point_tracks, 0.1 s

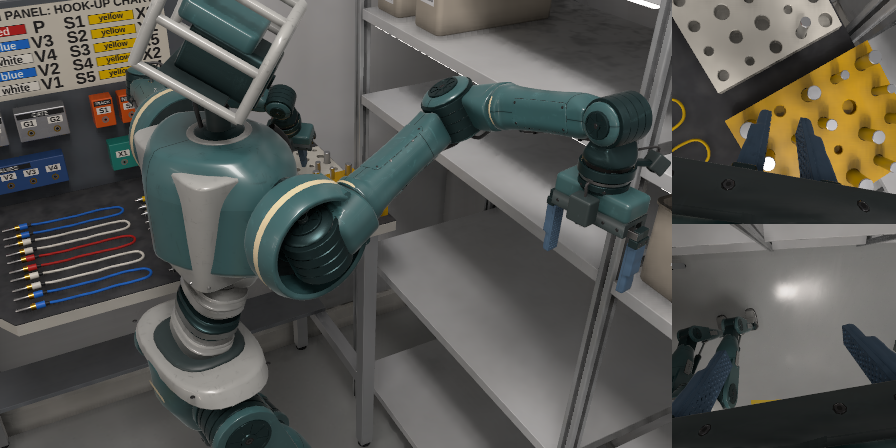R 340 50 976, 1 84 54, 59 43 -68, 110. L -96 -156 1758, 12 55 83, 96 14 -24, 26. Base. Camera 936, -1 -84 -54
0: (602.2, 182.6, 0.911)
1: (547.4, 238.4, 1.020)
2: (626.8, 283.0, 0.931)
10: (287.0, 127.2, 1.658)
11: (304.8, 160.5, 1.752)
12: (287.0, 158.2, 1.763)
base: (0.000, 0.000, 0.000)

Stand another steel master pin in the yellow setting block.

0: (602.1, 182.6, 0.912)
1: (547.4, 238.4, 1.021)
2: (626.6, 282.9, 0.932)
10: (296.3, 125.0, 1.706)
11: (315.0, 157.6, 1.799)
12: (293.9, 155.0, 1.812)
